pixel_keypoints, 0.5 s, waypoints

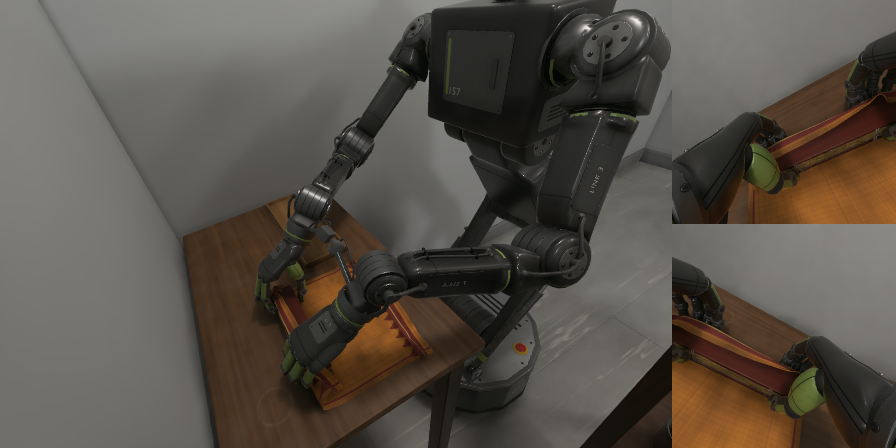R -108 169 673, 14 91 39, -90 28 -34, 43, tips 15 15 125, 21 73 125, 4 73 125, -13 73 122, -28 71 109. L -44 239 568, -5 71 70, 88 -30 37, 43, tips 15 -17 124, 21 -74 125, 4 -75 125, -13 -75 122, -28 -72 109. Base. Camera 549, -14 -79 -60

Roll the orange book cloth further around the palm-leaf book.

R437544501466607504432626498t500497500i500508500m500509500r500509500l501513500 L475647501493681505456710496t500505500i500492500m500493500r500494500l501488500 B500500500
